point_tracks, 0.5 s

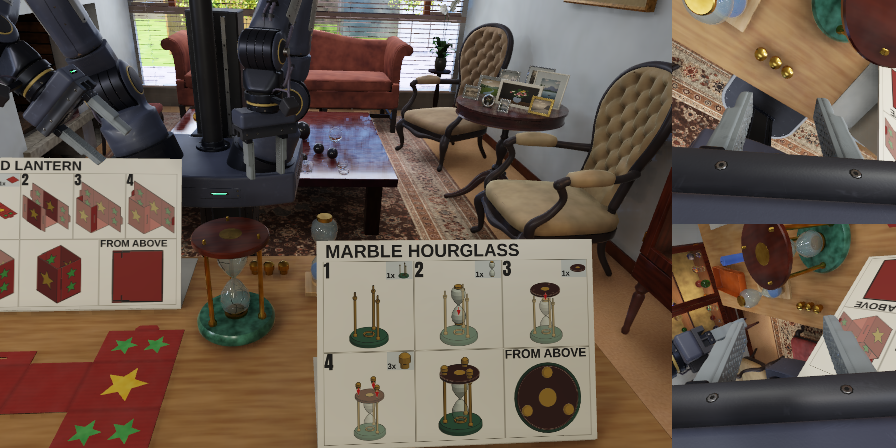R -382 -137 817, 68 65 33, -73 60 33, 66. L -137 -106 949, -4 88 46, -84 22 -50, 53. Base. Camera 615, 3 -89 -46
0: (45.8, 88.7, 0.777)
1: (123.4, 124.6, 0.803)
2: (94.0, 157.9, 0.831)
10: (263.1, 107.7, 0.893)
11: (247.7, 171.8, 0.931)
12: (281.5, 165.6, 0.967)
base: (0.000, 0.000, 0.000)

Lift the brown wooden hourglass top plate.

0: (43.3, 117.5, 0.778)
1: (123.6, 135.6, 0.794)
2: (107.5, 173.0, 0.825)
10: (255.1, 104.9, 0.859)
11: (236.3, 169.3, 0.906)
12: (278.4, 167.5, 0.923)
